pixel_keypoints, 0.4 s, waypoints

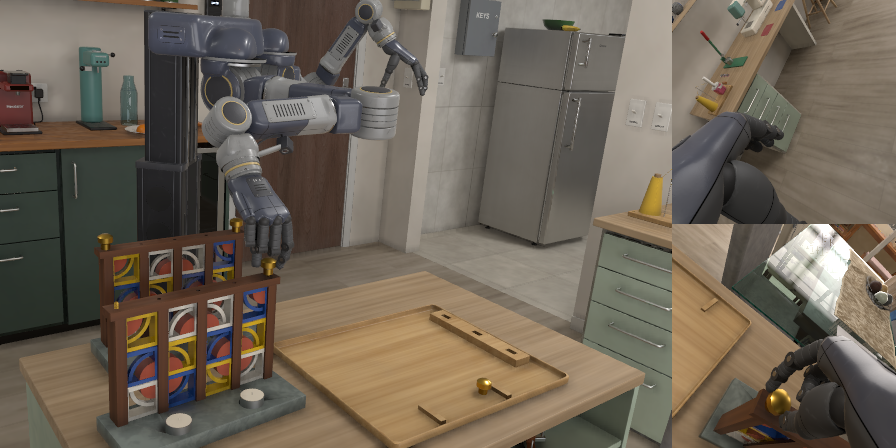R -110 59 1086, -7 96 29, 64 26 -73, 0, tips 1 36 124, 29 60 125, 7 44 75, -10 40 67, -21 39 60. L 188 -383 1904, -8 96 28, -99 -10 6, 96, tips 15 12 123, 21 -106 124, 4 -106 125, -13 -107 122, -28 -104 102. Base. Camera 604, 7 -96 -28

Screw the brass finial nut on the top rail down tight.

R435446500429550498434554502t511506499i493494497m500500501r500500500l500500501 L569234500t500500500 B500500500
